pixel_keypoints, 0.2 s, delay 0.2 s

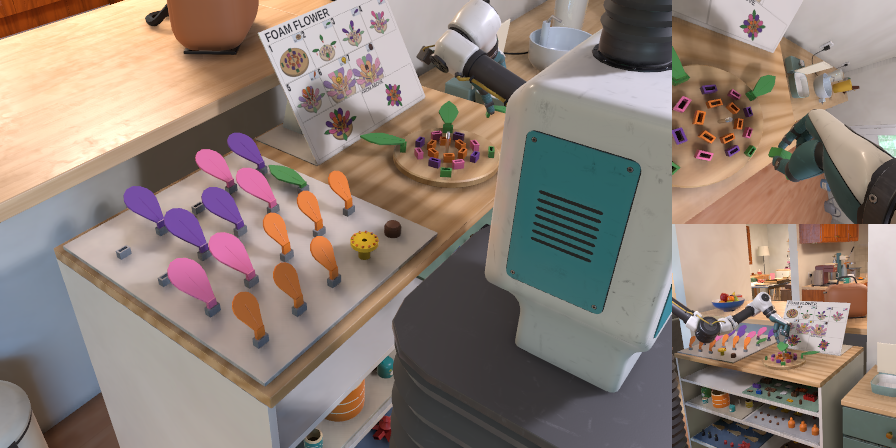R 314 -244 1394, 38 82 44, 6 -49 87, 5, tips 16 33 124, 16 59 125, 7 45 62, -10 43 56, -22 42 51. Base. Camera 774, -2 -81 -59

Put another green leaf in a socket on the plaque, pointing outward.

R639280526657359526656353522t501508498i501492497m500500500r500500500l501500500 B500500500
